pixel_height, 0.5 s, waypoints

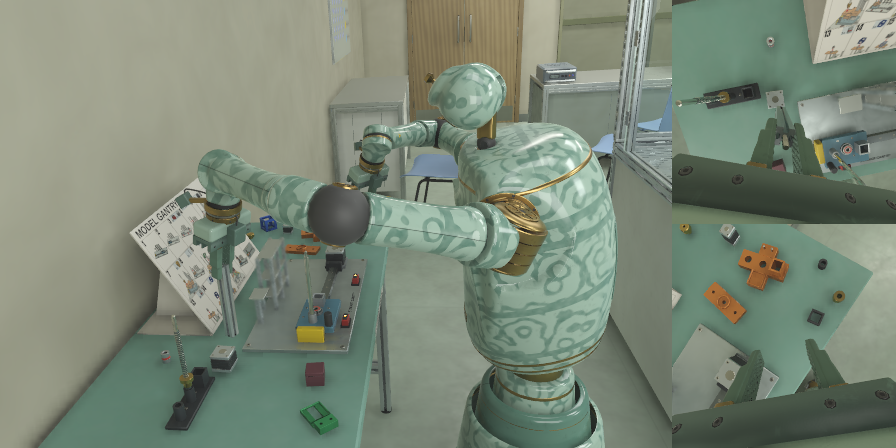R 31 547 1525, -24 91 33, 80 0 60, 52. L -263 480 995, -19 98 11, 54 1 84, 19. Base. Camera 704, -3 37 93, 100 8 0

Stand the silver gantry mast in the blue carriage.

R367222066528556512500 L269240241500566499491 B500500500
